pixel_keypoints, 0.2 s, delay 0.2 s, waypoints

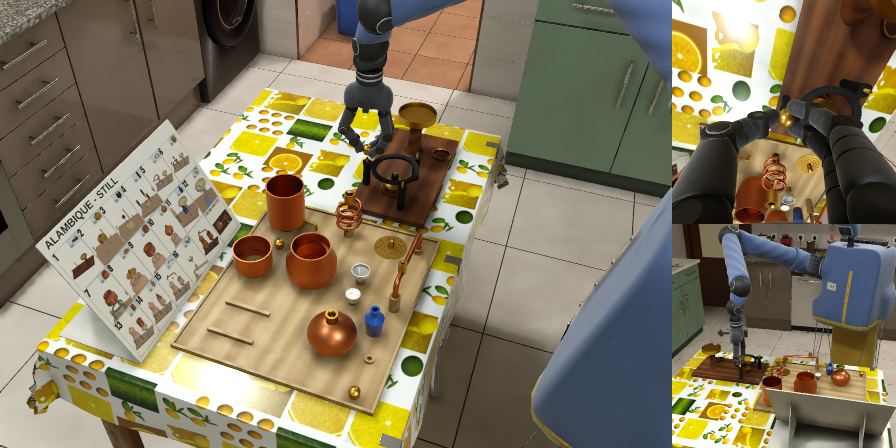R 73 -187 1566, 0 74 67, 99 12 -12, 9, tips 0 -17 176, 15 13 178, -15 15 178. Base. Camera 1046, 0 -74 -67

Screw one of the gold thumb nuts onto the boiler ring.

R531318500525382500533384501t500510496i500493498m500490496 B501500500
